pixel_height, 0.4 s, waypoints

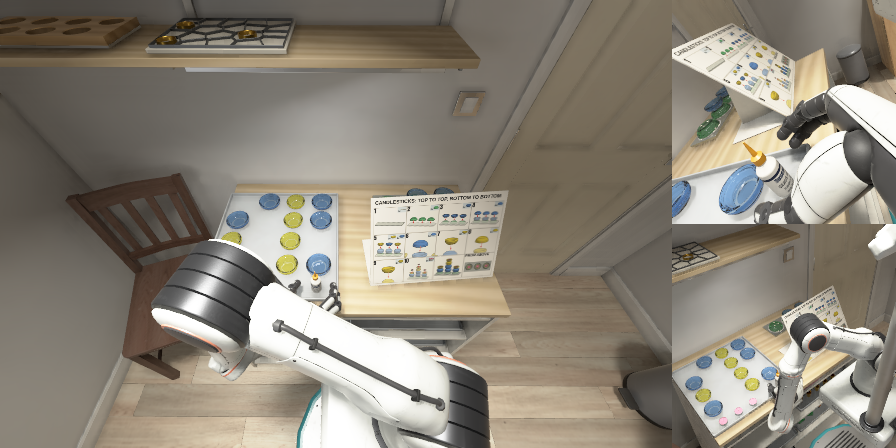R -65 766 377, 16 42 89, 98 0 -17, 90, tips 21 11 177, 34 122 178, 9 122 178, -14 57 94, -30 55 85. Base. Head 0 50. Camera 828, 0 77 64, 100 0 0

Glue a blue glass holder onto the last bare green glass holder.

R309293092510509510506t500496500i500503500m500503500r500500500l500500500 B500500500
